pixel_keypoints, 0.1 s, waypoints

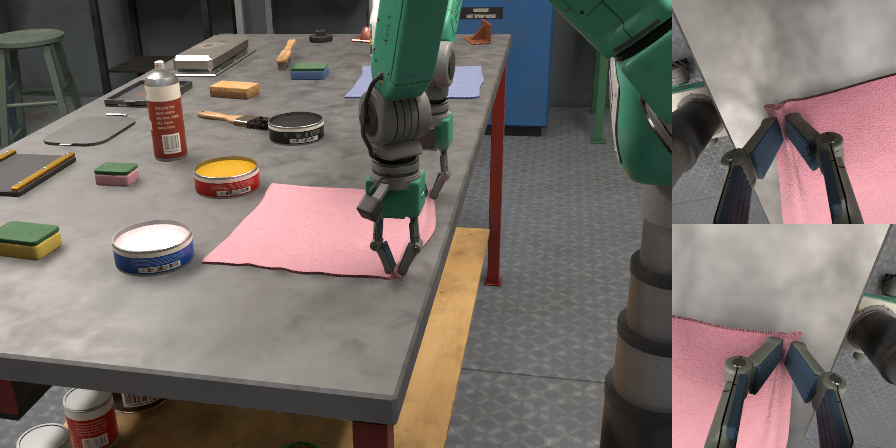R 157 -55 1415, 5 92 40, 96 6 -26, 5. L 84 57 1165, 4 92 40, -96 -6 25, 5. Base. Camera 533, -5 -92 -40

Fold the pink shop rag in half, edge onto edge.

R598314487593417486604419487 L567398483561522483575524484 B500500500
